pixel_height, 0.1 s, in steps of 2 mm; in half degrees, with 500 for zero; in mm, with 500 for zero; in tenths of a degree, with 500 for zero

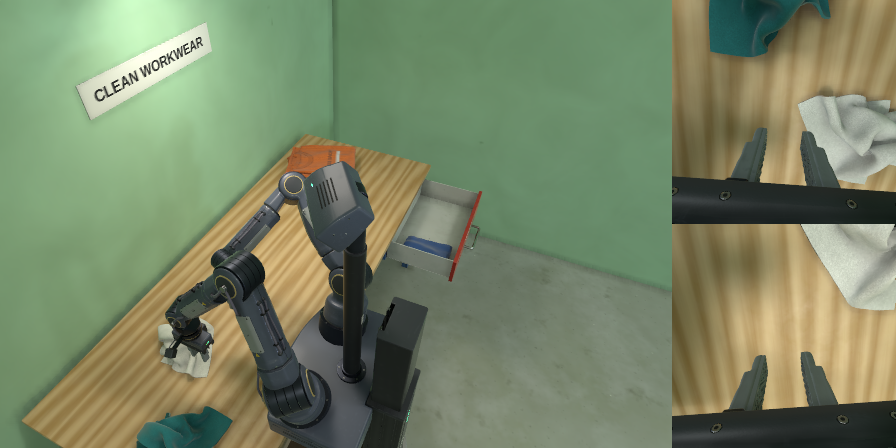R -340 1203 892, 0 100 0, -90 0 43, 32. L -426 1201 712, 0 100 0, -90 0 43, 33. Base. Camera 2184, 0 68 73, 100 1 0

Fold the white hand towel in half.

R236305490500497500500 L199354491500507500500 B500500500
